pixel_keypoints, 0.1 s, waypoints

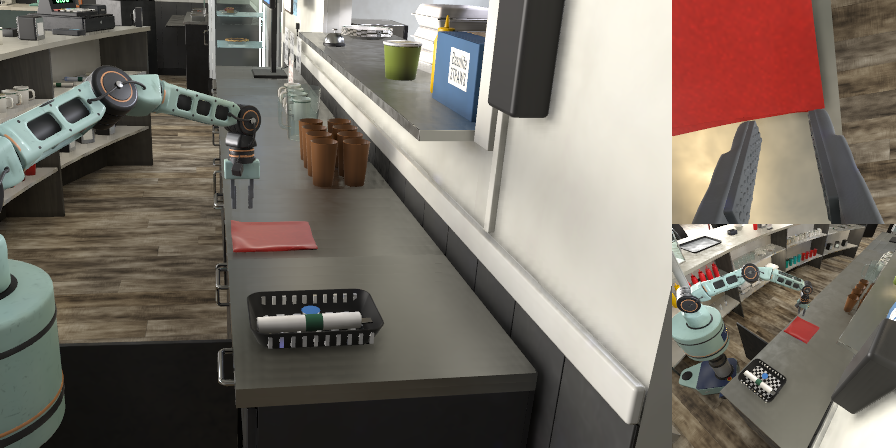R -240 -37 1830, -2 97 24, -98 2 -18, 30. Camera 642, 4 -94 -34

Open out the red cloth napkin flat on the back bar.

R407418501417487501397487501
